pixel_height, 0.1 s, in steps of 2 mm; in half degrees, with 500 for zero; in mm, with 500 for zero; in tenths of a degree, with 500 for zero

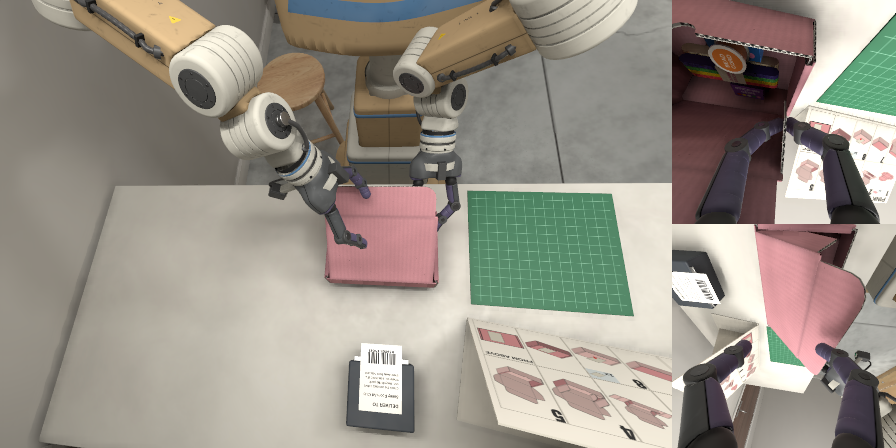R -36 535 207, 44 88 -16, 9 13 99, 75, tips 0 -46 146, 0 45 146. L 90 655 227, -5 71 -70, 99 15 8, 0, tips 0 7 145, 0 -6 146. Base. Camera 1573, -14 93 34, 99 15 0

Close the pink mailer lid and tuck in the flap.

R382215517499498500501t500499500i500500500 L431224459500500500500t500472482i500540468 B500500500
